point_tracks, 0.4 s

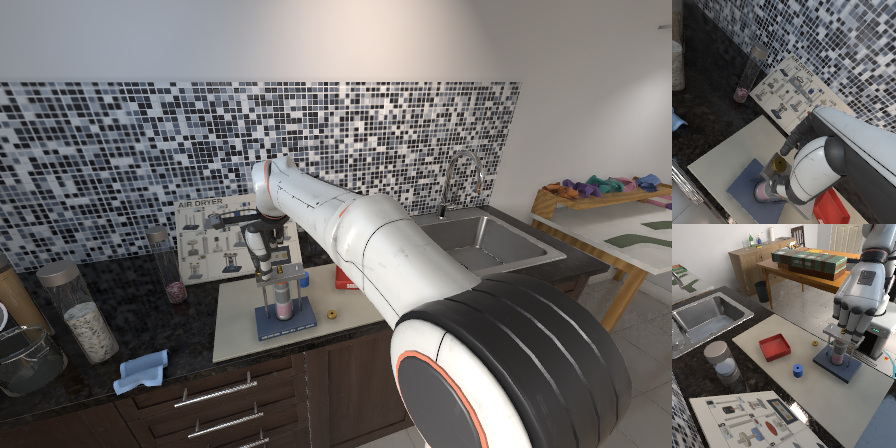R -189 111 702, 0 89 45, -52 -38 76, 21, tips 21 37 176, 22 97 178, 9 62 105, -14 57 94, -30 55 84. Camera 618, 0 -89 -46
0: (253.9, 224.5, 0.648)
1: (262.8, 271.0, 0.686)
2: (257.6, 262.8, 0.718)
3: (0.021, 0.037, 0.176)
4: (0.022, 0.097, 0.178)
5: (0.009, 0.062, 0.105)
6: (-0.014, 0.057, 0.094)
7: (-0.030, 0.055, 0.084)

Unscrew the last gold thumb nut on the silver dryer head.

0: (253.6, 224.8, 0.647)
1: (258.7, 271.9, 0.683)
2: (261.7, 262.2, 0.720)
4: (0.021, 0.096, 0.178)
6: (-0.014, 0.057, 0.093)
